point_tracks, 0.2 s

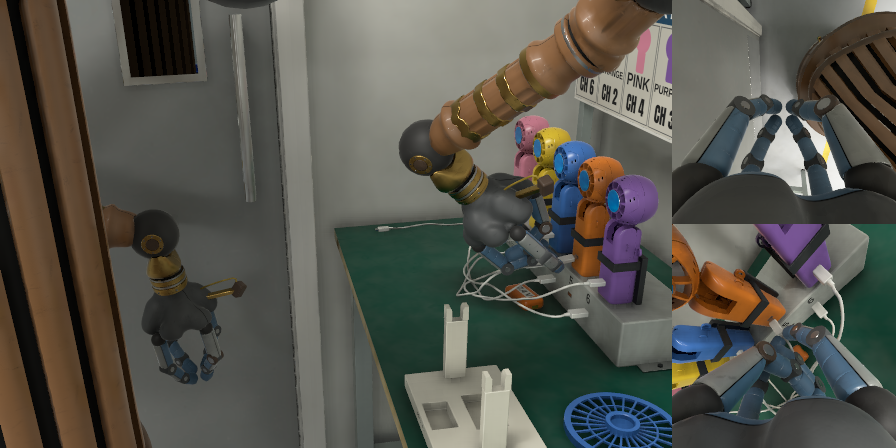R 340 57 1110, 74 60 32, -67 71 22, 0, tips 0 35 114, 11 0 180, -1 -7 139, -10 0 180. L -250 263 1269, 16 87 46, 82 14 -56, 16, tips 0 18 179, 18 0 178, 0 -18 179, -17 0 178. Base. Camera 1386, -4 -92 -38
0: (499.5, 213.5, 1.072)
1: (554.4, 254.5, 1.108)
2: (545.1, 263.3, 1.113)
3: (0.000, 0.035, 0.114)
4: (0.011, 0.000, 0.180)
5: (-0.001, -0.007, 0.139)
6: (-0.010, 0.000, 0.180)
10: (179.6, 314.1, 1.215)
11: (204.2, 370.7, 1.259)
12: (190.2, 365.6, 1.279)
13: (0.000, 0.018, 0.179)
14: (0.018, 0.000, 0.178)
15: (0.000, -0.018, 0.179)
16: (-0.017, 0.000, 0.178)
base: (0.000, 0.000, 0.000)

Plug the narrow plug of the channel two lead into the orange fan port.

0: (504.0, 207.8, 1.067)
1: (555.3, 252.5, 1.105)
2: (545.5, 260.9, 1.109)
3: (0.000, 0.034, 0.119)
4: (0.010, -0.003, 0.178)
5: (0.000, -0.013, 0.130)
6: (-0.008, -0.003, 0.178)
10: (179.6, 314.1, 1.215)
11: (204.2, 370.7, 1.259)
12: (190.3, 365.6, 1.279)
13: (0.000, 0.017, 0.178)
14: (0.018, 0.000, 0.179)
16: (-0.018, 0.000, 0.178)
